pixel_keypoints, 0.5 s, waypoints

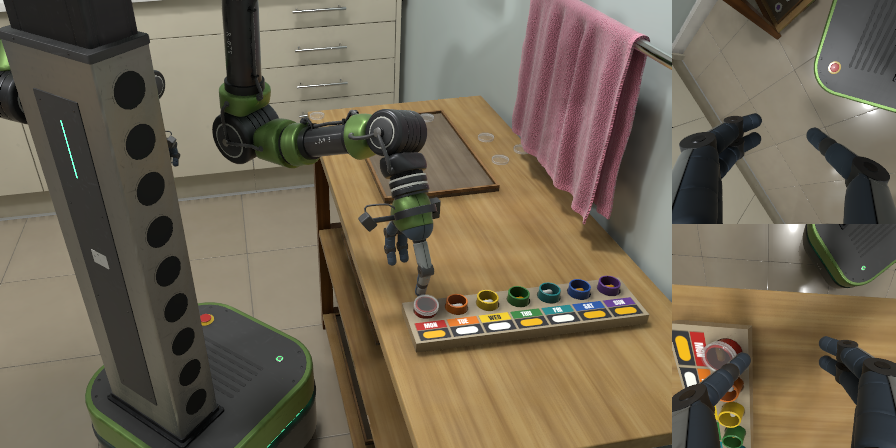R 122 80 1090, 2 83 56, -32 -52 79, 75, tips 0 -46 145, 12 46 147, -12 46 146. L -438 -138 1660, 18 61 77, -42 76 -50, 49, tips 0 34 146, 12 -33 147, -12 -33 147. Base. Camera 1482, -3 -83 -55

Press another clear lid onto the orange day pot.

R585465487593583486569532490t500498500i500500500m500500500 L309368500320434499337402501t500500500i500500500m500500500 B500500500
